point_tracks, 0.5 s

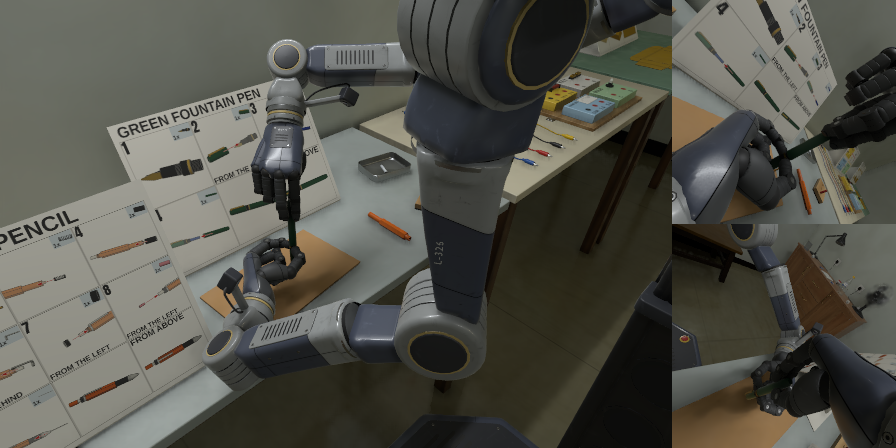R -74 -23 758, -2 87 49, -8 49 -87, 7, tips 15 33 125, 24 53 126, 7 56 126, -10 40 66, -22 39 60. L -69 39 804, 72 -46 52, 68 35 -64, 0, tips 18 -35 106, 19 -55 108, 6 -45 63, -10 -43 57, -20 -38 54. Base. Camera 611, 0 -80 -60
0: (287.5, 139.8, 0.699)
1: (291.4, 205.7, 0.769)
2: (288.7, 213.2, 0.746)
3: (0.015, 0.033, 0.125)
4: (0.024, 0.053, 0.126)
5: (0.007, 0.056, 0.126)
6: (-0.010, 0.040, 0.066)
7: (-0.022, 0.039, 0.060)
10: (238.8, 280.7, 0.742)
11: (299.4, 247.3, 0.797)
12: (292.2, 242.9, 0.810)
13: (0.018, -0.035, 0.106)
14: (0.019, -0.055, 0.108)
15: (0.006, -0.045, 0.063)
16: (-0.010, -0.043, 0.057)
17: (-0.020, -0.038, 0.054)
base: (0.000, 0.000, 0.000)

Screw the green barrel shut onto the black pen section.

0: (288.7, 139.5, 0.699)
1: (296.6, 208.1, 0.762)
2: (285.3, 210.4, 0.754)
3: (0.016, 0.046, 0.121)
4: (0.023, 0.049, 0.123)
5: (0.006, 0.051, 0.123)
6: (-0.010, 0.040, 0.061)
7: (-0.020, 0.039, 0.055)
10: (239.3, 280.2, 0.742)
11: (299.8, 246.8, 0.798)
12: (292.6, 242.5, 0.810)
13: (0.020, -0.054, 0.095)
14: (0.022, -0.039, 0.096)
15: (0.006, -0.045, 0.064)
16: (-0.010, -0.042, 0.057)
17: (-0.019, -0.038, 0.054)
